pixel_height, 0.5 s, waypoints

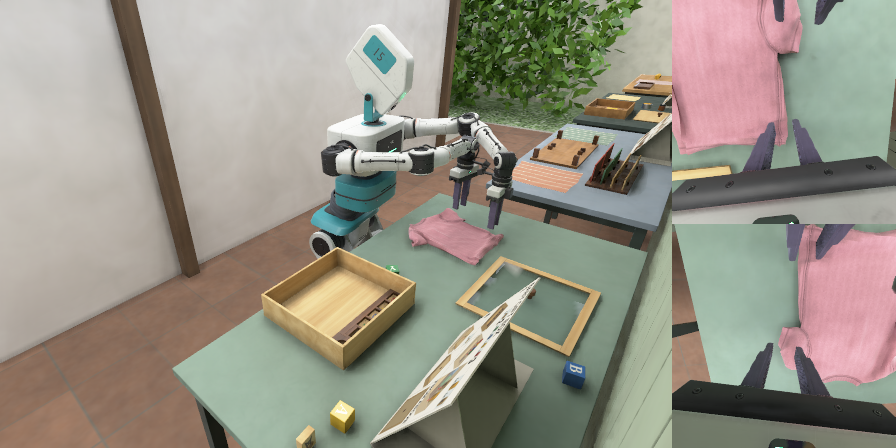R 501 731 1477, 0 100 0, -79 -1 -61, 40. L 595 749 1337, 0 100 0, 65 0 76, 32. Base. Camera 801, -1 48 88, 100 3 0

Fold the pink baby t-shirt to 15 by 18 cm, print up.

R458212025500501499494 L491229022500501501500 B500500500
